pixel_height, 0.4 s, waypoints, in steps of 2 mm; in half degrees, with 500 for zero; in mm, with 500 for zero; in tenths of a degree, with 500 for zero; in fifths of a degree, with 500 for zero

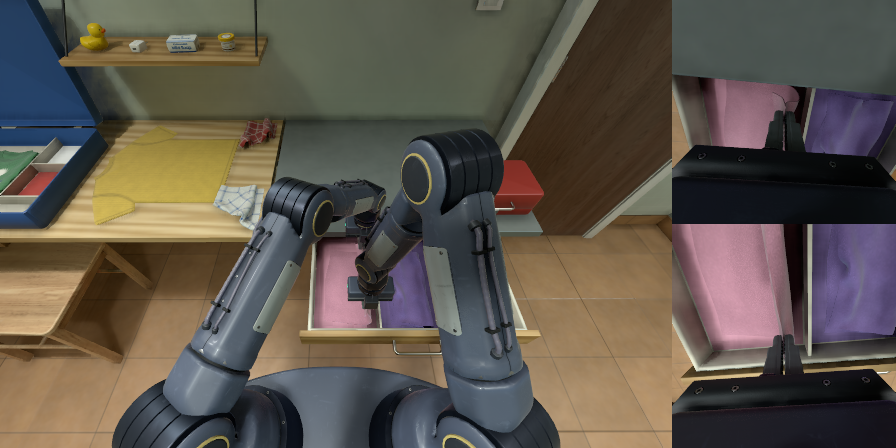R 84 762 315, 0 100 0, 100 0 0, 3. L 83 762 510, 0 100 0, 100 0 1, 2. Base. Head 0 52. Camera 1536, 0 79 61, 100 0 0

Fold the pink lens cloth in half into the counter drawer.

R356305380501500500497 L355247380500500500498 B500500500 E500500
